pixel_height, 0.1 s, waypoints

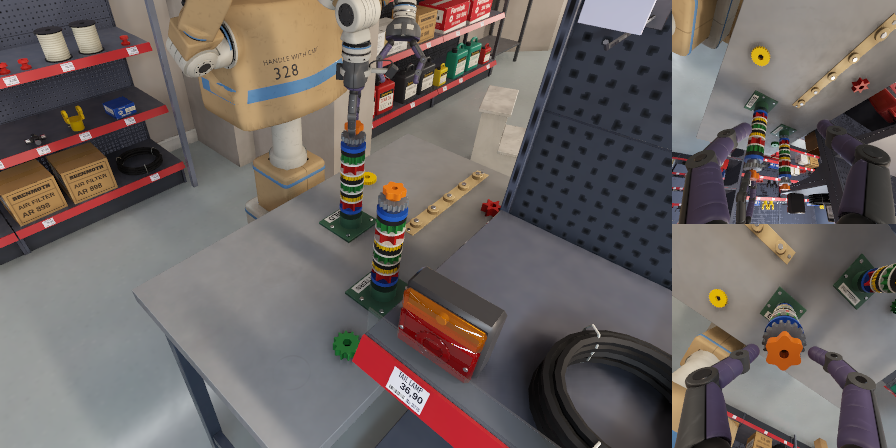R 43 454 891, 0 100 0, -13 0 -99, 55, tips 0 -36 146, 0 35 147. L 175 447 1146, -5 88 -47, 99 0 -10, 74, tips 0 46 146, 0 -45 147. Base. Camera 754, 0 65 76, 100 -1 0

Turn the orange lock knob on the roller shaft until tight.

R353122300500501500484t500512500i500488500 L398077306500500500501t500500500i500499500 B500500500
